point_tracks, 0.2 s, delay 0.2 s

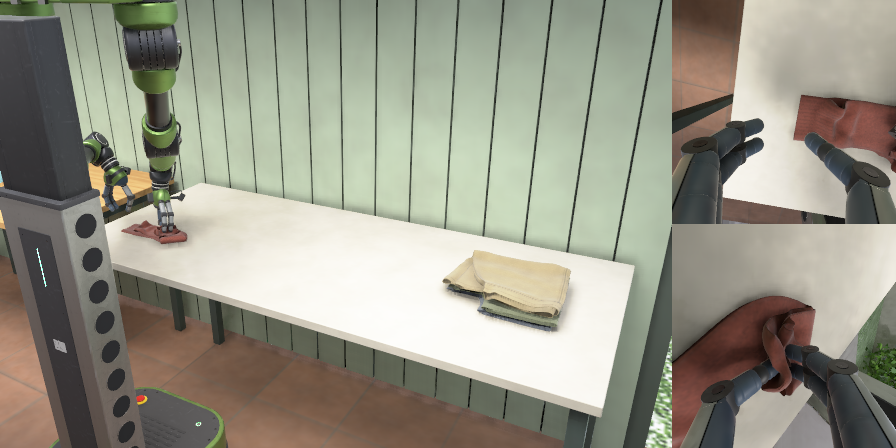R -592 17 2077, 23 94 -25, 48 -34 -81, 2, tips 0 -9 143, 12 9 147, -12 10 147. L -779 -62 2156, 2 92 39, 93 12 -33, 44, tips 0 31 145, 12 -30 147, -12 -29 147. Base. Camera 856, -2 -92 -39
0: (159.9, 195.9, 2.108)
1: (164.4, 228.9, 2.086)
2: (166.0, 226.8, 2.068)
3: (0.000, -0.009, 0.143)
4: (0.012, 0.009, 0.147)
5: (-0.012, 0.010, 0.147)
10: (114.3, 174.4, 2.109)
11: (127.0, 207.0, 2.146)
12: (112.6, 204.9, 2.167)
13: (0.000, 0.031, 0.145)
14: (0.012, -0.030, 0.147)
15: (-0.012, -0.029, 0.147)
base: (0.000, 0.000, 0.000)

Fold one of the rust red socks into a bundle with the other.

0: (159.4, 194.3, 2.100)
1: (166.5, 227.4, 2.090)
2: (168.7, 225.8, 2.075)
3: (0.000, 0.013, 0.131)
4: (0.012, -0.013, 0.136)
5: (-0.012, -0.012, 0.136)
10: (114.3, 174.4, 2.109)
11: (127.0, 206.9, 2.146)
12: (112.7, 204.9, 2.167)
15: (-0.012, -0.030, 0.147)
